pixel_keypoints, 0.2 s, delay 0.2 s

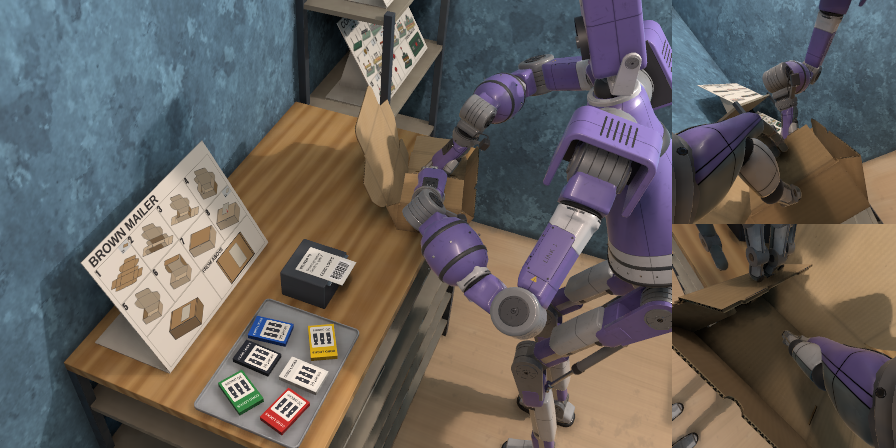R 307 -97 1894, 33 70 63, -95 23 23, 30, tips 55 104 74, 27 144 97, 4 153 102, -18 145 97. L 237 -65 1736, 10 30 95, -17 94 -28, 53, tips 15 -12 125, 21 -81 125, 4 -81 125, -13 -82 122. Base. Camera 2067, 0 -73 -68

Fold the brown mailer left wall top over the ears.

R604398507625446505612452504t500500500i499500500m501478519r500500500 L599432514596484511600437514t500500500i499498501m500499500r500500500 B500500500
